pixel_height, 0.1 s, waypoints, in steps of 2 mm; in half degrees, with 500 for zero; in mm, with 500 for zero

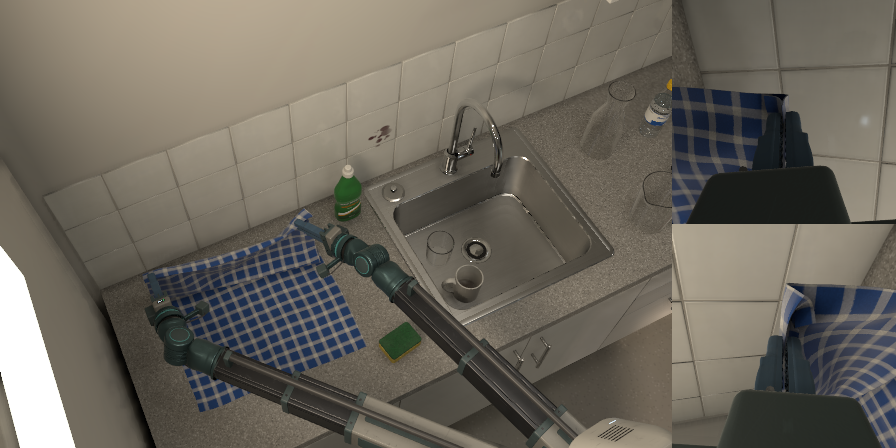R -106 1587 986, -72 32 61, 24 95 -22, 2. L -456 1586 834, -42 32 85, -13 -95 29, 2. Camera 2710, -1 85 53, 100 1 0

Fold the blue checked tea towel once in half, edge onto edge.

R303235546489512488498 L157289546485500493498
